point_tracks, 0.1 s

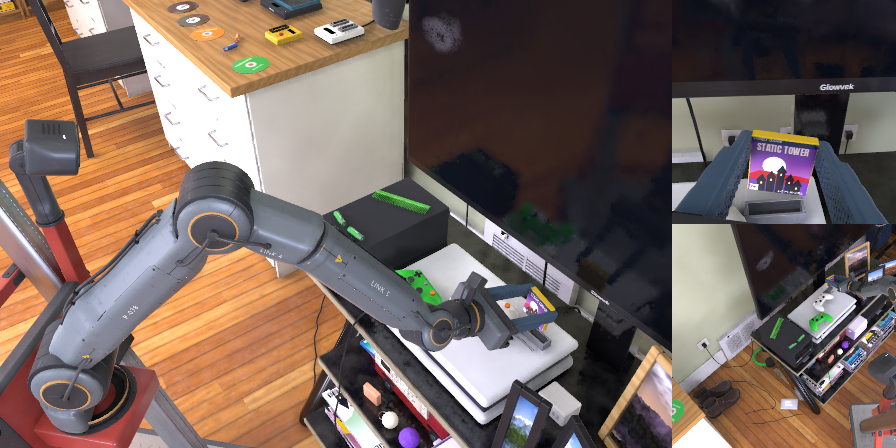R 389 153 1209, 86 -7 50, 42 66 -63, 61. Camera 1695, -6 -77 -64
0: (490.9, 311.3, 1.149)
1: (524.0, 287.2, 1.235)
2: (550.2, 318.0, 1.184)

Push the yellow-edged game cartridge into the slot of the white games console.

0: (495.5, 320.3, 1.158)
1: (525.4, 294.0, 1.245)
2: (552.2, 317.0, 1.198)
